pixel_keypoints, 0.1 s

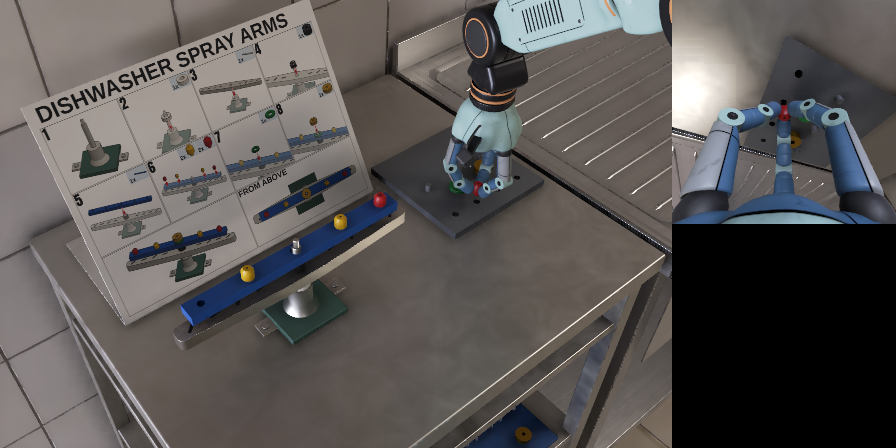R 209 -58 1098, 2 71 70, -54 -58 61, 10, tips 0 -12 145, 12 7 146, -12 6 146. Camera 775, -2 -72 -70

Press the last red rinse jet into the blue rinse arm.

R645311464639421470630410464t500515492i481490488m519489488
